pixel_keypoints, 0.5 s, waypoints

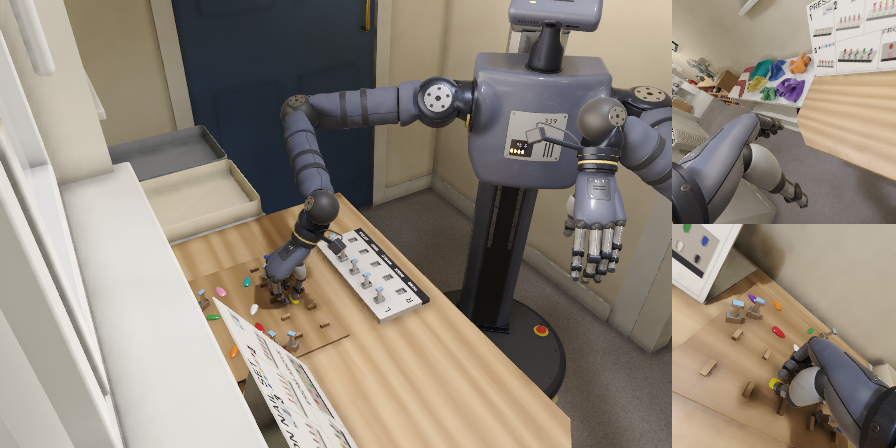R -101 162 1213, 7 79 61, -88 33 -33, 1, tips 15 36 124, 16 59 126, 7 44 74, -10 40 65, -21 39 59. L 402 47 929, 2 80 59, 18 -59 79, 96, tips 15 12 123, 21 -106 124, 4 -106 125, -13 -107 122, -28 -104 102. Base. Camera 873, -2 -80 -59

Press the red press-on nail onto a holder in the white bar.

R445549500457606501446613499t501497501i500501500m500500500r500500501l500500501 L753451500
